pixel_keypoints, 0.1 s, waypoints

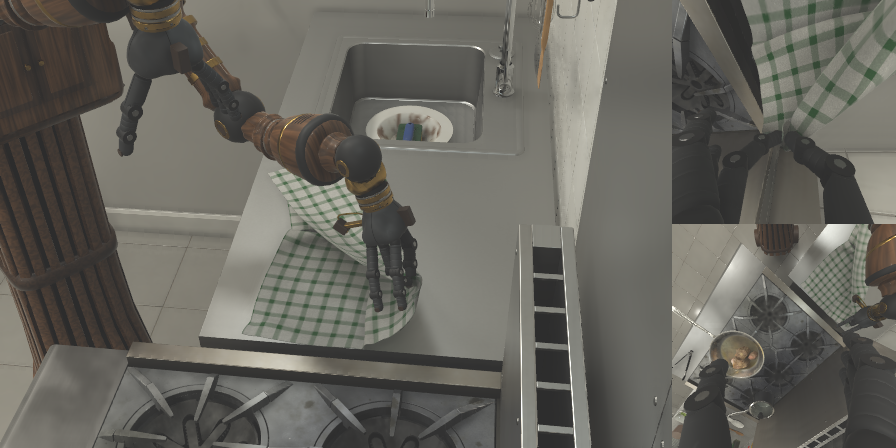R -208 -133 1173, 4 77 64, 80 -41 43, 126, tips 0 -75 145, 23 74 147, 0 74 147, -23 74 147. L 124 89 1547, 38 84 39, 43 -53 73, 0, tips 0 10 145, 23 -81 144, 0 -7 147, -23 -81 144. Camera 1225, -4 -77 -64

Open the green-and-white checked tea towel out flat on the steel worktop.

R326226500 L572526518601604515597614516t500489495i500503502m500518491r500503502
